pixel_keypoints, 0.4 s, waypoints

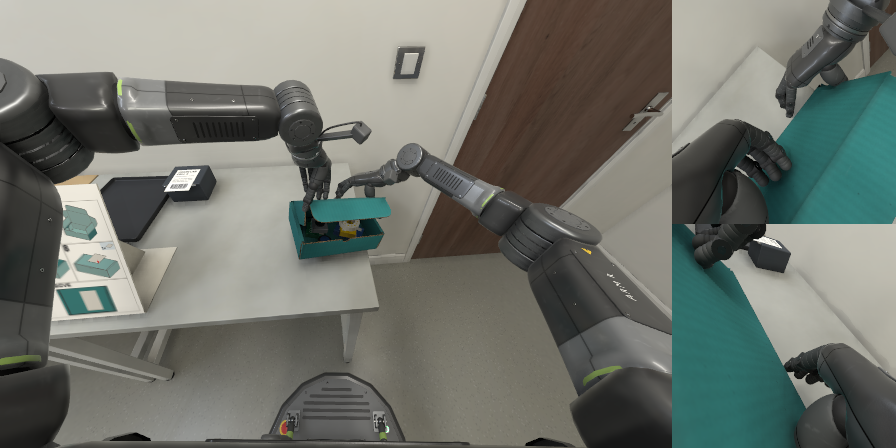R 53 -56 694, -26 76 60, -82 -50 27, 96, tips 5 -18 120, 21 105 125, 4 106 125, -13 107 122, -28 104 102. L -35 -59 536, -1 84 54, -13 53 -84, 57, tips -11 1 119, 20 -74 125, 4 -69 123, -13 -71 122, -27 -73 109. Base. Camera 1383, 0 -67 -74

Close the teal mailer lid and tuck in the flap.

R528420502530484504502460502t527520507i500501500m500500500r500500500l500501500 L482386510481469527485456487t527450497i500520496m500504500r500502500l500502500 B500500500
